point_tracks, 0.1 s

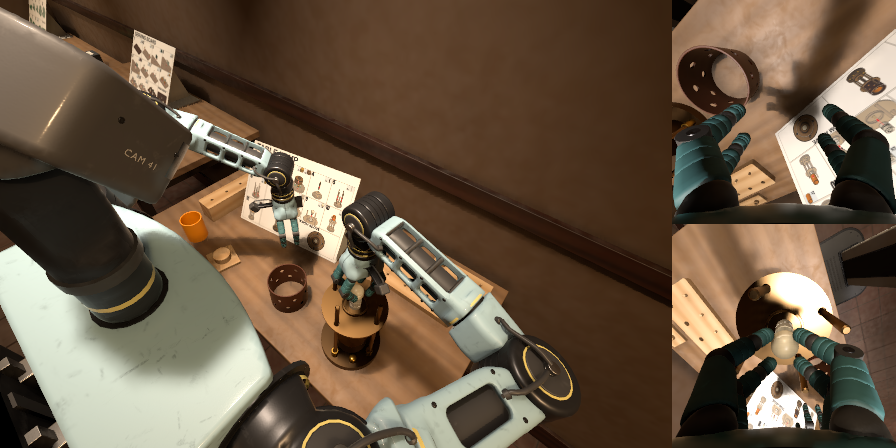R 47 139 673, -3 69 72, -91 27 -30, 19, tips 19 -18 131, 19 17 131, -19 19 131, -19 -16 131. L -142 18 913, -2 68 74, -23 -72 66, 80, tips 19 48 131, 19 -48 131, -19 -47 131, -19 48 131. Base. Camera 857, 2 -69 -72
0: (361.6, 252.7, 0.587)
1: (364.4, 283.8, 0.679)
2: (348.6, 289.7, 0.668)
3: (0.019, -0.018, 0.131)
4: (0.019, 0.017, 0.131)
5: (-0.019, 0.019, 0.131)
6: (-0.019, -0.016, 0.131)
10: (282.8, 199.5, 0.825)
11: (285.1, 217.4, 0.946)
12: (289.4, 242.0, 0.881)
13: (0.019, 0.048, 0.131)
14: (0.019, -0.048, 0.131)
15: (-0.019, -0.047, 0.131)
16: (-0.019, 0.048, 0.131)
base: (0.000, 0.000, 0.000)

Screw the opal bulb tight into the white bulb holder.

0: (364.7, 239.7, 0.554)
1: (369.7, 273.4, 0.648)
2: (348.4, 281.2, 0.634)
3: (0.019, -0.022, 0.131)
4: (0.019, 0.023, 0.131)
5: (-0.019, 0.022, 0.131)
6: (-0.019, -0.022, 0.131)
10: (260.0, 196.8, 0.848)
11: (265.5, 214.5, 0.969)
12: (266.8, 238.5, 0.903)
15: (-0.019, -0.048, 0.131)
16: (-0.019, 0.049, 0.131)
base: (0.000, 0.000, 0.001)
